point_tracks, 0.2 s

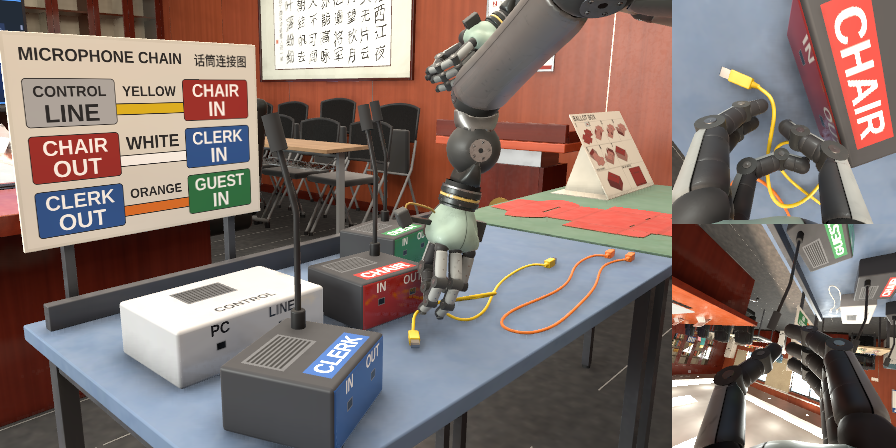R 205 -304 1229, -79 61 3, 31 45 -84, 4, tips 0 -12 145, 23 10 147, 0 10 147, -23 10 147. L 144 113 912, -24 96 18, -27 -24 93, 22, tips 0 3 142, 23 -27 147, 0 -37 147, -23 20 112. Base. Camera 1135, 0 -97 -22
0: (481.7, 38.2, 1.224)
1: (432.3, 73.2, 1.239)
2: (437.6, 76.0, 1.218)
3: (0.000, -0.012, 0.145)
4: (0.023, 0.010, 0.147)
5: (0.000, 0.010, 0.147)
6: (-0.023, 0.010, 0.147)
10: (451.3, 222.2, 0.890)
11: (424.2, 292.7, 0.931)
12: (435.9, 302.7, 0.892)
13: (0.000, 0.003, 0.142)
14: (0.023, -0.027, 0.147)
15: (0.000, -0.037, 0.147)
16: (-0.023, 0.020, 0.112)
base: (0.000, 0.000, 0.000)

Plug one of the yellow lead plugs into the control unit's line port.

0: (481.6, 38.2, 1.224)
1: (432.2, 73.2, 1.239)
2: (437.5, 76.1, 1.218)
10: (451.3, 222.2, 0.890)
11: (425.5, 293.8, 0.927)
12: (434.6, 301.5, 0.896)
14: (0.023, -0.026, 0.147)
15: (0.000, -0.028, 0.149)
